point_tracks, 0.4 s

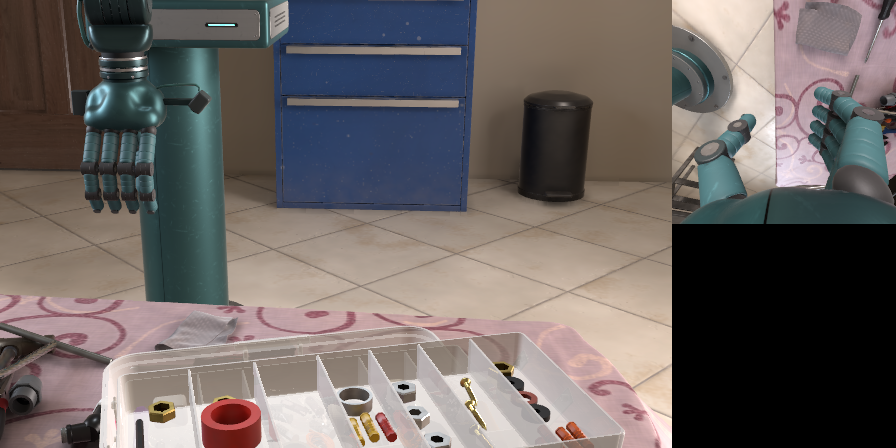R -266 -44 1104, 0 95 30, -7 30 -95, 69, tips 0 -45 144, 35 42 147, 12 42 146, -12 42 147, -35 42 146. Camera 886, 0 -95 -31
0: (125.4, 97.9, 1.068)
1: (142.1, 180.5, 1.147)
2: (122.2, 198.5, 1.062)
3: (0.000, -0.045, 0.144)
4: (0.035, 0.042, 0.147)
5: (0.012, 0.042, 0.146)
6: (-0.012, 0.042, 0.147)
7: (-0.035, 0.042, 0.146)

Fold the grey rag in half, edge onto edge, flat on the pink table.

0: (123.0, 91.3, 1.071)
1: (139.8, 173.8, 1.150)
2: (119.8, 191.6, 1.066)
5: (0.012, 0.042, 0.147)
6: (-0.012, 0.041, 0.147)
